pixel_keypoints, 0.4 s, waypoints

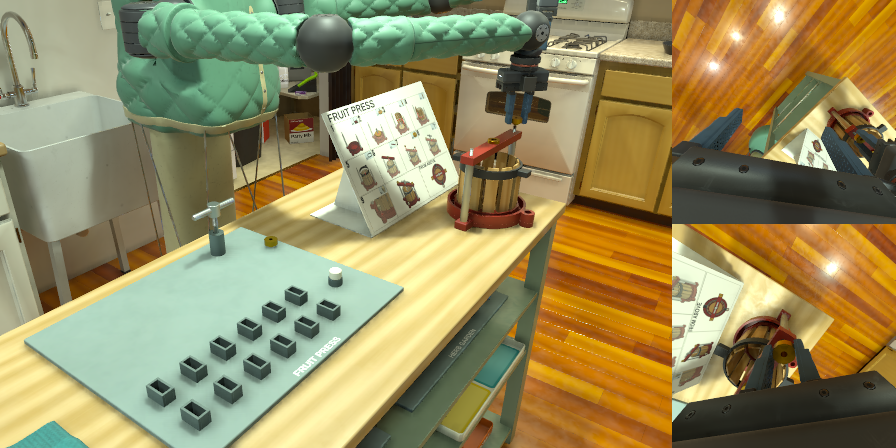R 446 -261 1404, -1 89 45, 99 -5 10, 28. L 553 -495 1543, 0 89 45, -16 45 -88, 110. Base. Camera 615, 0 -89 -45

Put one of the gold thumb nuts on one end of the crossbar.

R684274503674347504681347502 L708158500705234500697222500 B500500500
